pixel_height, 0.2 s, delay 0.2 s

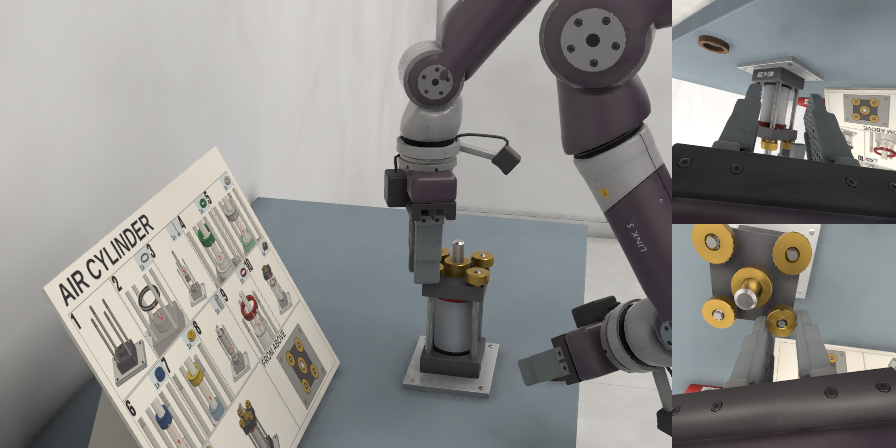R 105 492 1181, 0 100 0, 10 0 -99, 24. L 232 553 1062, -43 58 69, -85 0 -53, 42. Base. Camera 633, 0 35 94, 100 -1 0

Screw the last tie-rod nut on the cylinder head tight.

R422264141500538501515 L549363080500500500500
